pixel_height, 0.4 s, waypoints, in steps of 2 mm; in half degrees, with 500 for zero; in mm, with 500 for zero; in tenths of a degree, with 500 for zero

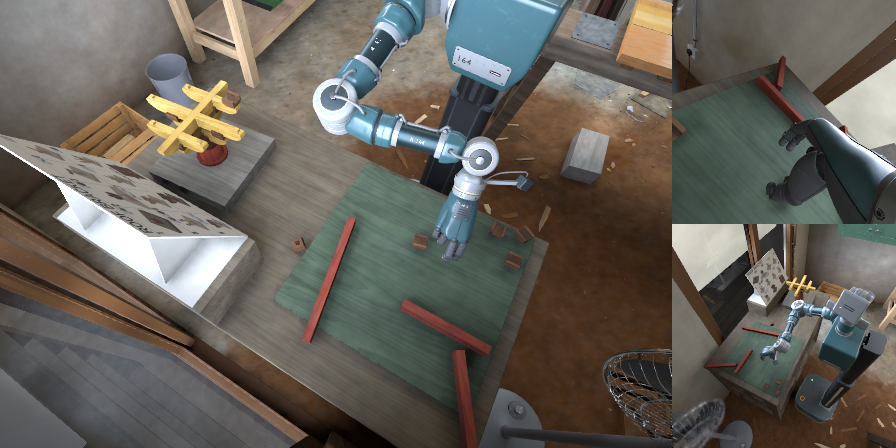R 273 781 364, 0 100 1, -31 1 -95, 56, tips 15 11 125, 24 82 125, 7 82 126, -10 41 66, -22 39 59. Base. Camera 1707, 0 88 47, 100 0 0

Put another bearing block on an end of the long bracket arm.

R453244459499500500500t500500500i500500500m500500500r500500500l500500500 B500500500
